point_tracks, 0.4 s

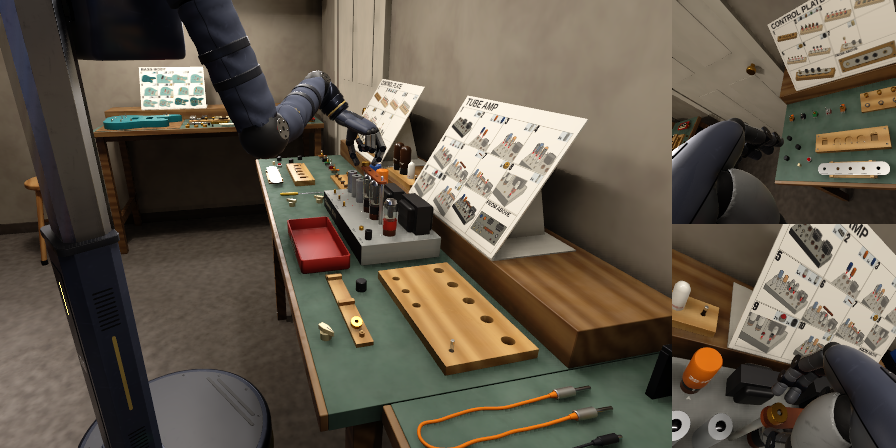R 77 -167 1106, 9 93 36, 97 -1 -23, 31, tips 15 24 124, 24 70 125, 6 70 125, -10 40 66, -21 39 59. L -354 -556 1335, 0 92 38, -72 26 -64, 96, tips 15 12 123, 21 -106 124, 4 -106 125, -13 -107 122, -28 -104 102. Base. Camera 450, 0 -92 -38
0: (361.3, 112.4, 1.062)
1: (355.0, 159.7, 1.111)
2: (374.3, 158.9, 1.100)
3: (0.015, 0.024, 0.124)
4: (0.024, 0.070, 0.125)
5: (0.006, 0.070, 0.125)
6: (-0.010, 0.040, 0.066)
7: (-0.021, 0.039, 0.059)
10: (219.0, 4.4, 1.290)
11: (206.2, 46.9, 1.298)
12: (238.8, 47.0, 1.373)
13: (0.015, 0.012, 0.123)
14: (0.021, -0.106, 0.124)
15: (0.004, -0.106, 0.125)
16: (-0.013, -0.107, 0.122)
17: (-0.028, -0.104, 0.102)
base: (0.000, 0.000, 0.000)

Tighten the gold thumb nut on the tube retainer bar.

0: (362.2, 113.3, 1.052)
1: (357.4, 162.1, 1.091)
2: (371.6, 157.1, 1.119)
3: (0.014, 0.024, 0.124)
4: (0.024, 0.069, 0.125)
5: (0.006, 0.071, 0.125)
7: (-0.021, 0.039, 0.060)
10: (218.9, 4.0, 1.288)
11: (206.1, 46.7, 1.296)
12: (238.8, 46.7, 1.371)
